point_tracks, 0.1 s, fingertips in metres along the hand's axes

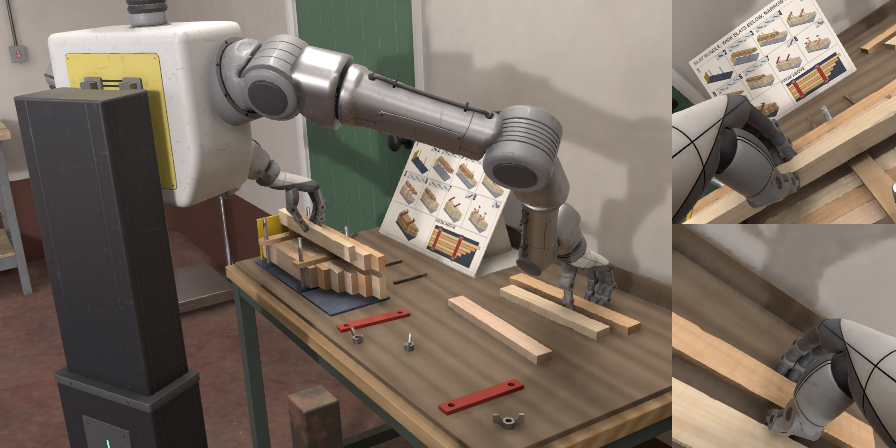R 497 160 1612, 2 92 39, 87 -21 45, 39, tips 14 23 134, 25 78 135, 6 78 135, -11 79 132. L -58 0 1872, 24 93 29, -86 34 -37, 12, tips 16 -35 134, 26 -64 135, 7 -64 135, -11 -64 131. Base. Camera 716, -8 -95 -31
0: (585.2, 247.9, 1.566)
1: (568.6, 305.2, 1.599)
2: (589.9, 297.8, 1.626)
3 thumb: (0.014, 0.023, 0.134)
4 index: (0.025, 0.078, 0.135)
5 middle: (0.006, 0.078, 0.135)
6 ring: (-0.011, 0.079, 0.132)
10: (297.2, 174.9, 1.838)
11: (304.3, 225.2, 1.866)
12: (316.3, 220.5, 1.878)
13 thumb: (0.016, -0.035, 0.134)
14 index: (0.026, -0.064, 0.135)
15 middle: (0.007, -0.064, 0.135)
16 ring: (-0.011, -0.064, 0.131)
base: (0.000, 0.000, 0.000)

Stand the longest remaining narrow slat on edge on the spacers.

0: (585.2, 247.9, 1.566)
1: (568.5, 305.3, 1.599)
2: (590.0, 297.8, 1.626)
3 thumb: (0.014, 0.022, 0.134)
4 index: (0.025, 0.079, 0.135)
10: (290.1, 179.2, 1.834)
11: (306.6, 225.9, 1.872)
12: (313.6, 221.8, 1.878)
13 thumb: (0.017, -0.062, 0.123)
14 index: (0.023, -0.049, 0.129)
15 middle: (0.006, -0.058, 0.132)
16 ring: (-0.011, -0.059, 0.129)
